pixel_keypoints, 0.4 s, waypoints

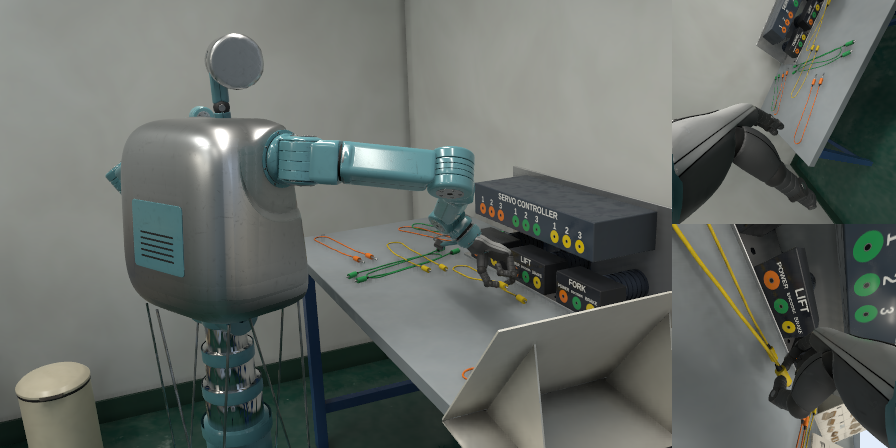R 404 155 1624, 20 95 -24, 96 -14 25, 4, tips 18 33 106, 19 59 108, 6 45 64. L -284 -149 2093, 6 87 49, -100 8 -2, 96, tips 15 12 123, 21 -106 124, 4 -106 125. Base. Camera 653, -7 -96 -26

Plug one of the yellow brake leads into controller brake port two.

R650477481665548483671546485t501511495i502489494m500500499 L403374500 B500500500
